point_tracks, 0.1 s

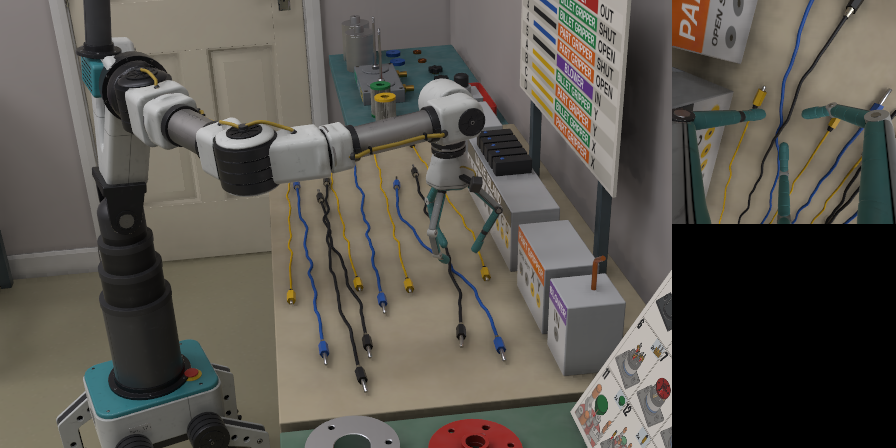R 218 56 1714, 11 89 44, -99 7 10, 59, tips 0 -36 186, 31 18 186, -31 18 187. Base. Camera 877, -6 -89 -45
0: (450.4, 194.6, 1.661)
1: (475.6, 252.3, 1.710)
2: (432.5, 255.3, 1.718)
3: (0.000, -0.036, 0.186)
4: (0.031, 0.018, 0.186)
5: (-0.031, 0.018, 0.187)
base: (0.000, 0.000, 0.000)

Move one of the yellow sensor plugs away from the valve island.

0: (454.4, 195.1, 1.664)
1: (472.4, 253.7, 1.715)
2: (439.0, 255.0, 1.720)
3: (0.000, -0.025, 0.168)
4: (0.022, 0.013, 0.168)
5: (-0.023, 0.013, 0.167)
